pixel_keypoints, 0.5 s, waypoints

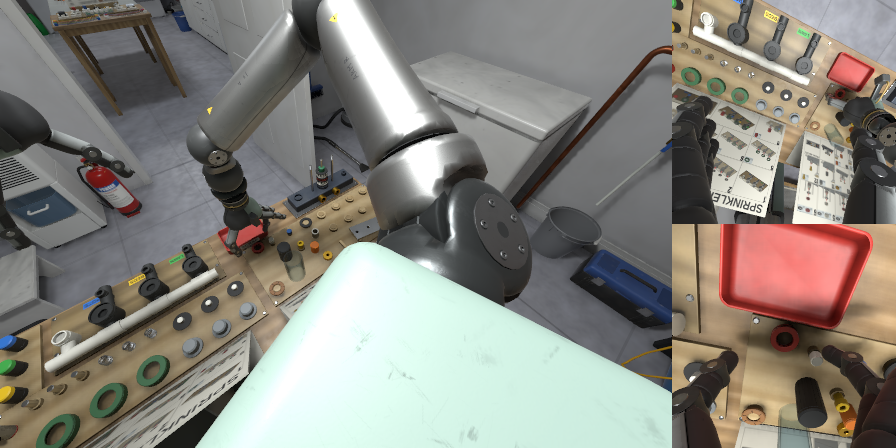R -233 40 687, -1 62 79, 57 -64 51, 82, tips 0 -55 145, 23 102 129, 0 44 146, -23 102 129. L -387 -39 357, 0 62 79, 54 -66 52, 126, tips 0 76 145, 23 -74 147, 0 -74 147, -23 -74 147. Camera 621, 0 -62 -79

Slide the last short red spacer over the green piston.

R404478500407534511427507490t500516491i500500500m500487485r500500500 L145341500286418500175509501
